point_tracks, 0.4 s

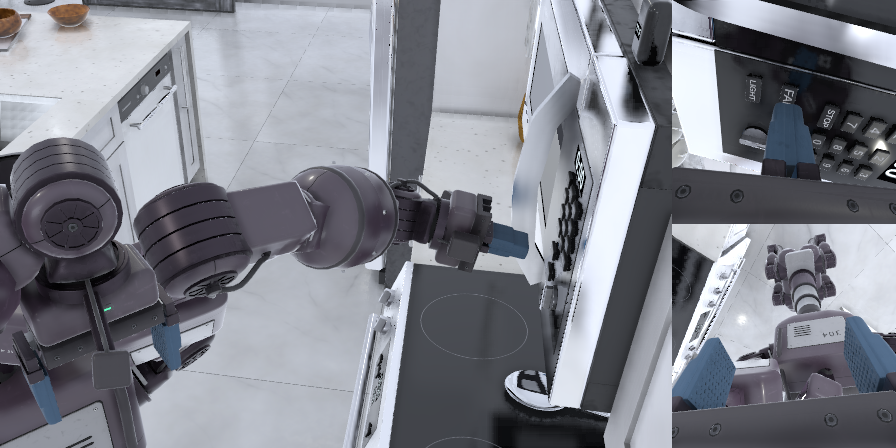R -193 125 620, 0 83 56, -82 32 -48, 94. L 246 27 992, 97 24 -4, 18 -80 -57, 0. Camera 2100, 0 -83 -56
0: (79.6, 256.8, 0.554)
1: (169.5, 343.8, 0.648)
2: (39.2, 400.5, 0.593)
10: (430.7, 221.6, 0.997)
11: (519.5, 237.5, 0.986)
12: (514.8, 249.1, 0.997)

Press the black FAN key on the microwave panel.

0: (79.4, 256.8, 0.554)
1: (169.3, 343.8, 0.648)
2: (39.0, 400.4, 0.593)
10: (444.7, 225.4, 0.996)
11: (533.9, 241.1, 0.984)
12: (528.8, 253.1, 0.997)
